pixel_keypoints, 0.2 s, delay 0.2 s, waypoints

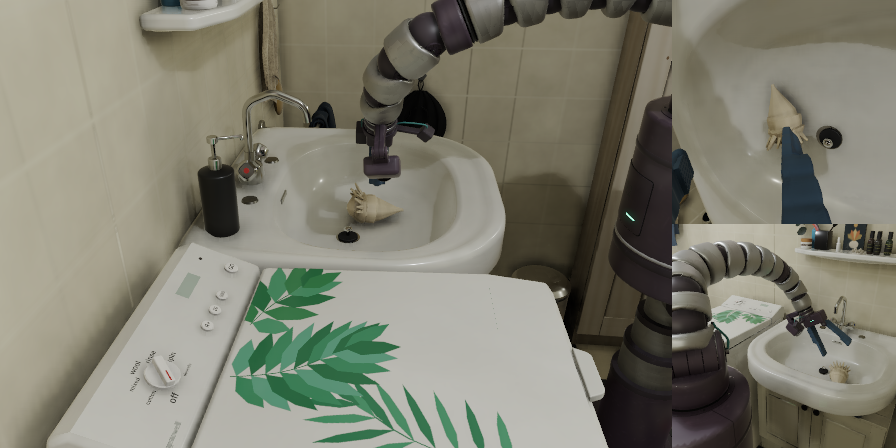R 91 -102 1293, 3 51 86, -6 86 -51, 114. Camera 1395, -1 -88 -48

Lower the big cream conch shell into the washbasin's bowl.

R548347482547366484545439484
